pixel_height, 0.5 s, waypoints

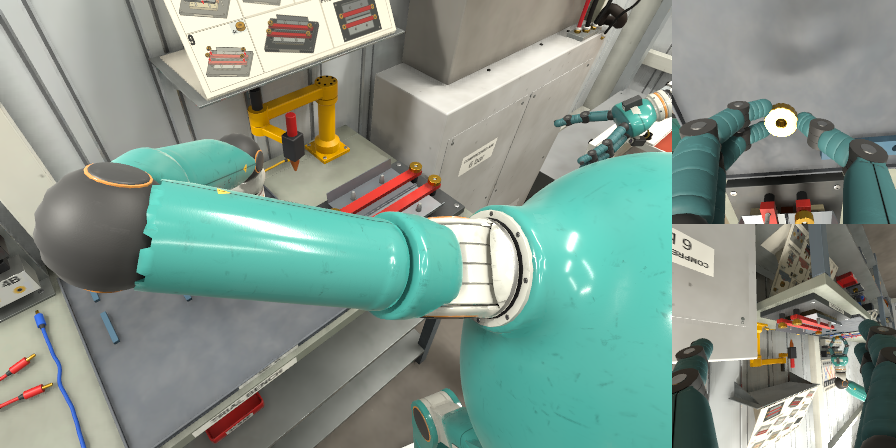R 526 532 728, -83 56 2, -2 0 -100, 126, tips 0 -75 146, 12 74 147, -12 74 147. L -143 600 458, 0 100 0, -51 0 86, 21, tips 0 19 145, 12 -18 146, -12 -19 147. Base. Camera 683, 0 74 67, 100 0 0

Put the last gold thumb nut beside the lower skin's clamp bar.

R572140151500500500500t500500500i500500500m500500500 L292236091500433500485t500484494i500511496m500514495
